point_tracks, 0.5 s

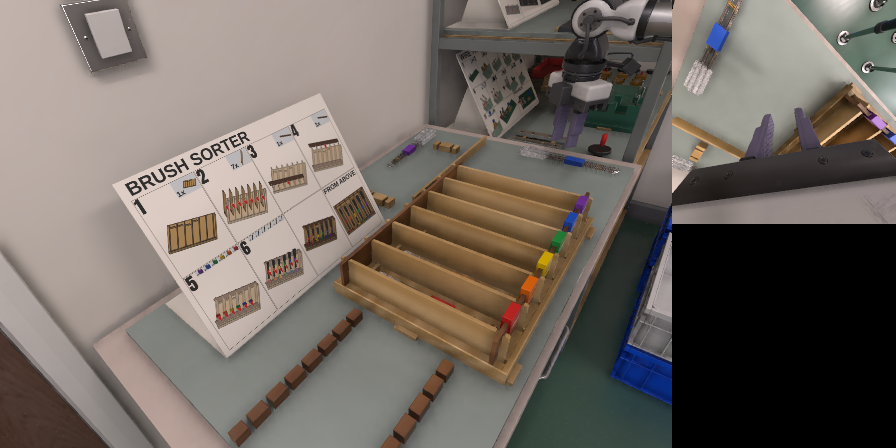R 470 -178 797, 10 81 58, 20 56 -81, 30. Base. Camera 1308, -10 -81 -58
0: (579.3, 76.5, 0.727)
1: (555.6, 132.0, 0.817)
2: (572.0, 141.2, 0.777)
base: (0.000, 0.000, 0.000)

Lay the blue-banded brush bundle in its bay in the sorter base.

0: (591.2, 66.8, 0.764)
1: (571.5, 120.1, 0.854)
2: (578.9, 129.6, 0.813)
